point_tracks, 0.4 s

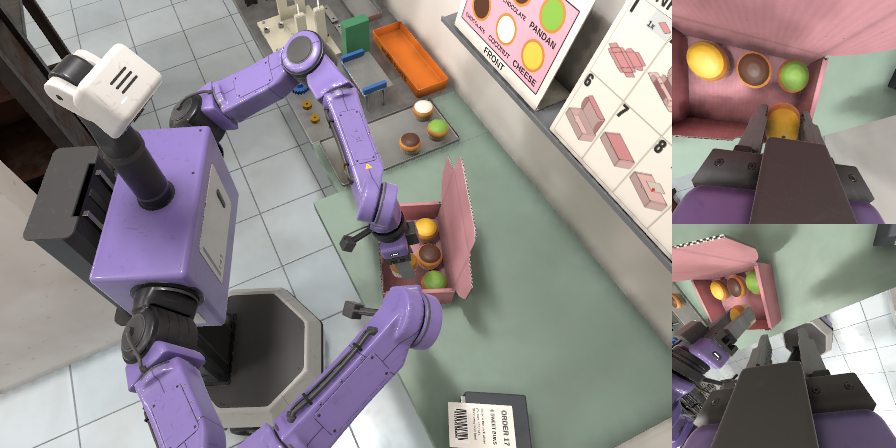R 129 163 871, 13 15 98, 7 98 -16, 40. L 149 82 1016, 37 58 73, 1 78 -62, 45. Base. Camera 1018, -8 -52 -85
0: (407.2, 315.3, 0.754)
1: (404.7, 296.4, 0.876)
2: (407.9, 330.0, 0.866)
10: (389.8, 229.4, 0.929)
11: (407.4, 274.9, 0.996)
12: (404.3, 249.0, 1.037)
base: (0.000, 0.000, 0.000)

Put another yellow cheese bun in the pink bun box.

0: (407.2, 315.2, 0.754)
1: (404.7, 296.4, 0.876)
2: (407.9, 329.9, 0.866)
10: (389.3, 243.5, 0.974)
11: (406.1, 285.8, 1.042)
12: (403.3, 260.9, 1.082)
